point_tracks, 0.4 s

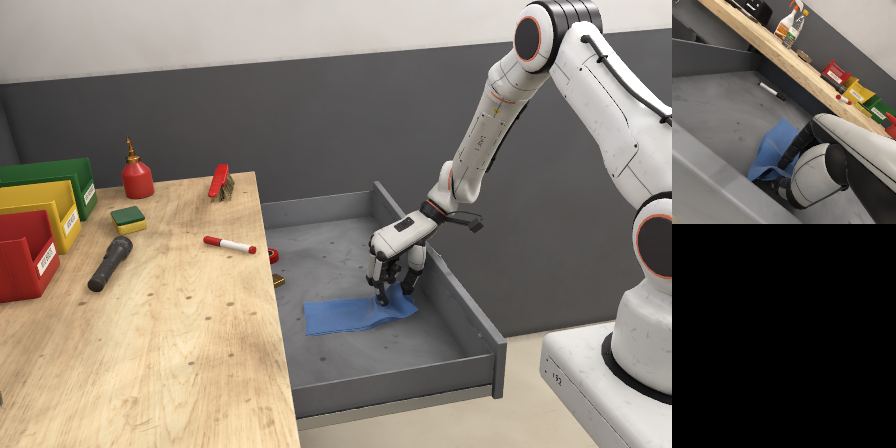R 124 161 1205, -7 93 37, -96 3 -28, 4, tips 21 48 177, 22 85 178, 9 62 105, -14 58 92, -30 55 84. Camera 669, -6 -91 -40
0: (397.5, 246.4, 1.161)
1: (396.2, 295.8, 1.208)
2: (386.2, 296.6, 1.202)
3: (0.021, 0.048, 0.177)
4: (0.022, 0.085, 0.178)
5: (0.009, 0.062, 0.105)
6: (-0.014, 0.058, 0.092)
7: (-0.030, 0.055, 0.084)

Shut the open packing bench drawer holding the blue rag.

0: (394.9, 235.9, 1.153)
1: (395.6, 286.0, 1.201)
2: (381.7, 287.0, 1.192)
3: (0.021, 0.042, 0.177)
4: (0.021, 0.090, 0.178)
5: (0.009, 0.061, 0.105)
6: (-0.014, 0.058, 0.094)
